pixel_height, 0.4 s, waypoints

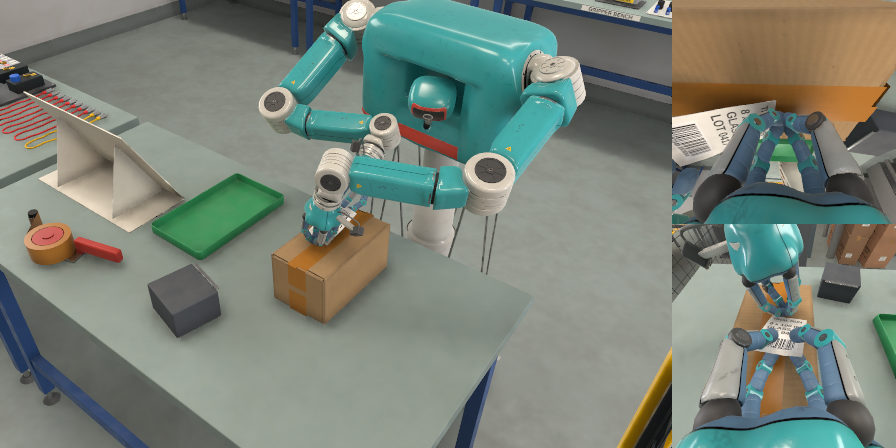R 23 782 1089, -49 47 -74, -41 62 67, 22, tips 0 -18 123, 17 0 123, 0 18 123, -17 0 123. L -33 823 1011, -18 96 20, 11 22 -97, 0, tips 0 5 121, 5 0 122, 0 -5 123, -5 0 123. Base. Camera 969, 1 61 79, 100 -1 0

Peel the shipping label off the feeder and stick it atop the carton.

R340204188501497499499t500500501i500500500m500499500r499500500 L315233160497500496500t500506500i503500498m500498497r497500497 B500500500
